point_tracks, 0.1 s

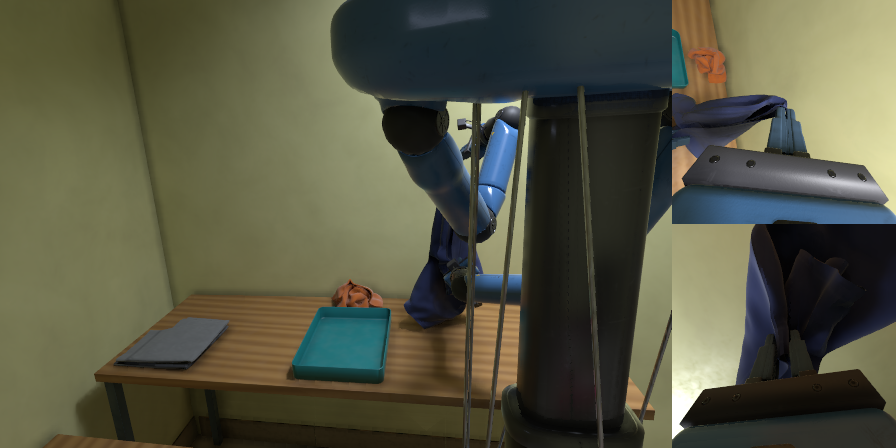R 394 132 1350, 20 -18 96, -72 64 27, 20. L 390 -213 1307, -31 27 91, 43 -81 39, 1. Base. Camera 746, -7 -96 -25
0: (460.6, 275.2, 1.234)
1: (462.0, 260.1, 1.344)
2: (452.2, 267.7, 1.355)
10: (484.2, 137.4, 1.198)
11: (460.8, 152.3, 1.311)
12: (458.7, 157.4, 1.303)
base: (0.000, 0.000, 0.000)

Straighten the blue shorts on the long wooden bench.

0: (460.5, 275.0, 1.234)
1: (461.3, 260.5, 1.345)
2: (452.8, 267.0, 1.354)
10: (484.3, 137.2, 1.197)
11: (460.8, 152.2, 1.310)
12: (458.7, 157.1, 1.302)
